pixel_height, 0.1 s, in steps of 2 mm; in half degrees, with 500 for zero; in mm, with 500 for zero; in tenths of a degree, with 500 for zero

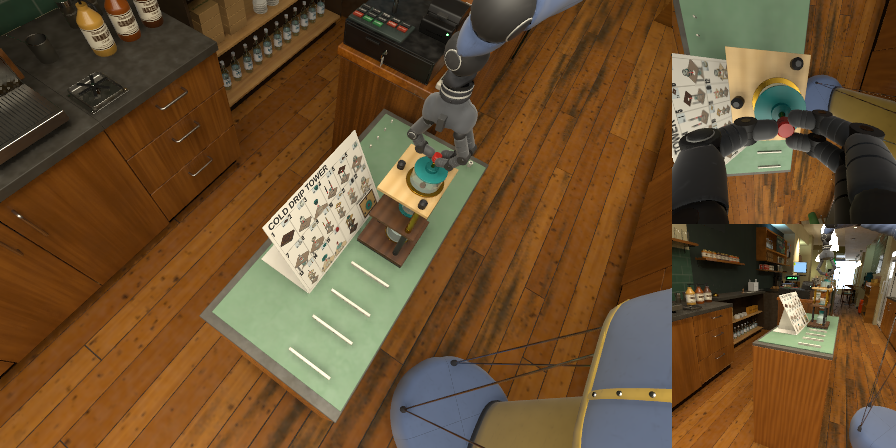R 289 642 531, 11 99 -9, 82 -14 -56, 9, tips 0 -18 158, 15 14 159, -15 13 160. Base. Camera 1910, 7 88 47, 100 -8 0

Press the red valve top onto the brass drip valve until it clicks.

R435158634500500500491t500510494i500490493m500489495 B500500500
